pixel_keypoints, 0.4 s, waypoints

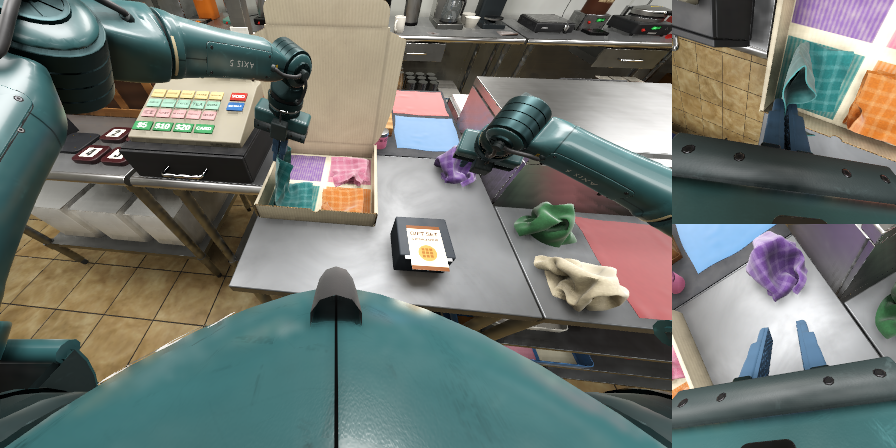R 329 -144 538, 27 3 96, 90 34 -27, 30. L -144 -170 562, -30 56 77, 95 26 18, 3. Base. Head 0 52. Camera 496, 0 -62 -79

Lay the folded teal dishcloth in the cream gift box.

R655382500 L441348548439412538434409541 B500500500 E499500
